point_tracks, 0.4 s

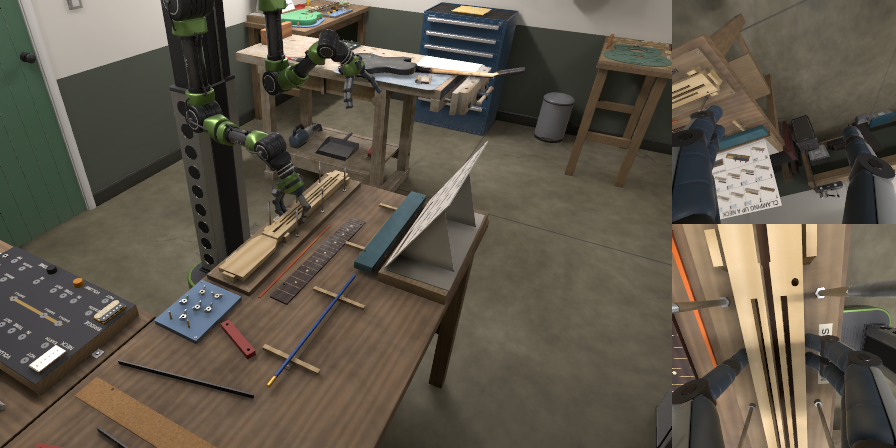R -147 -30 1581, -4 84 54, -88 -28 38, 55, tips 0 -44 145, 12 28 147, -12 28 147. L 105 -481 1823, 35 87 35, 78 -48 40, 126, tips 0 75 145, 12 -74 147, -12 -74 147. Base. Camera 1787, 2 -82 -57
0: (289.7, 181.6, 1.516)
1: (299.9, 217.1, 1.566)
2: (280.7, 210.9, 1.595)
3: (0.000, -0.044, 0.145)
4: (0.012, 0.028, 0.147)
5: (-0.012, 0.028, 0.147)
10: (352.0, 64.8, 1.781)
11: (377.2, 88.9, 1.852)
12: (348.0, 103.3, 1.794)
13: (0.000, 0.075, 0.145)
14: (0.012, -0.074, 0.147)
15: (-0.012, -0.074, 0.147)
base: (0.000, 0.000, 0.000)

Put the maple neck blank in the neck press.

0: (289.7, 181.7, 1.516)
1: (304.0, 218.5, 1.561)
2: (277.1, 209.8, 1.601)
3: (0.000, -0.054, 0.146)
4: (0.012, 0.047, 0.147)
5: (-0.012, 0.047, 0.147)
10: (352.1, 64.9, 1.780)
11: (377.3, 88.9, 1.852)
12: (348.0, 103.4, 1.794)
